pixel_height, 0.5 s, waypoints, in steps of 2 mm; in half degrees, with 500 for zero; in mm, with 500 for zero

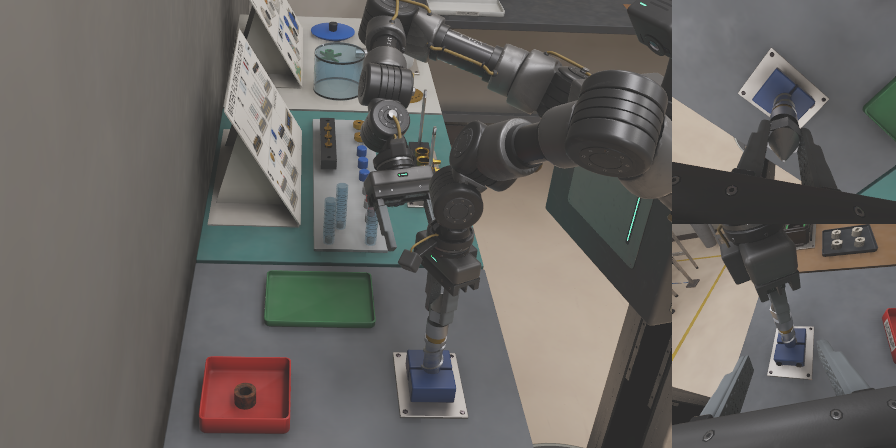R 166 825 1190, 24 58 -77, -95 0 -30, 70. L 202 876 1073, 0 100 0, -47 0 88, 30. Camera 1900, 3 56 83, 100 -5 0

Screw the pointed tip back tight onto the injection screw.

R413239538 L438309512500487500513
